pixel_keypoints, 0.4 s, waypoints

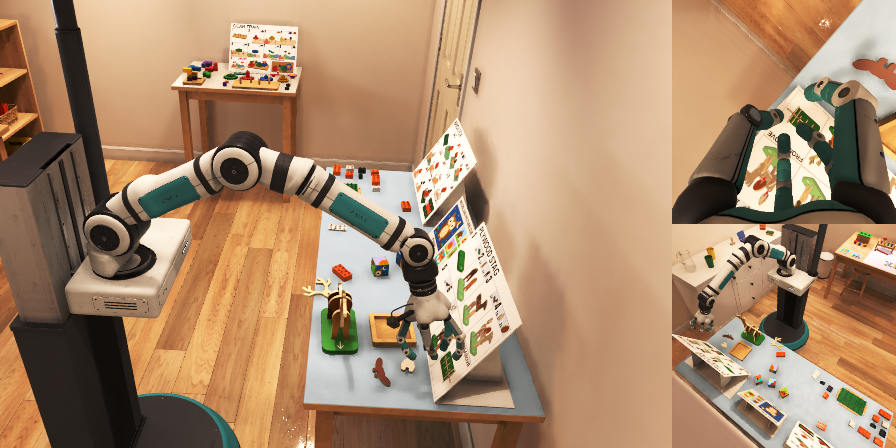R 222 284 1254, 21 93 29, 32 -34 88, 26, tips 0 -14 147, 48 -16 146, 14 20 147, -15 20 147, -48 -16 146. Base. Camera 1048, 5 -85 -52

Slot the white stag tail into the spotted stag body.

R581619582574685600576663600i500500500m500500500r500500500l500500500 B500500500
